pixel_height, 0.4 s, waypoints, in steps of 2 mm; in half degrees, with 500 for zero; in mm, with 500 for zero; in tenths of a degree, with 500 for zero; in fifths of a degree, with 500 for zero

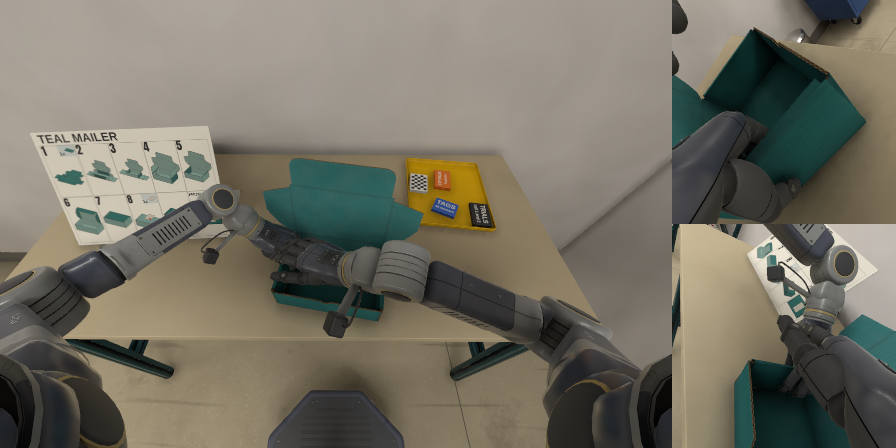R -52 504 235, -20 98 4, -78 -19 59, 28, tips 61 101 75, 26 140 101, 4 148 108, -17 142 101, -39 117 91. L -123 614 348, 10 99 11, -94 6 35, 3, tips 18 -39 122, 24 -58 125, 4 -55 125, -12 -53 122, -28 -54 109. Base. Head 0 52. Camera 1492, 0 79 61, 100 0 0

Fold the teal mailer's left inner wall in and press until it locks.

R309285494500500500472t482470524i495402470m501390473r507398490l513430500 L287263438500500500497t501470485i495522489m501507497r500504498l500500500 B500500500
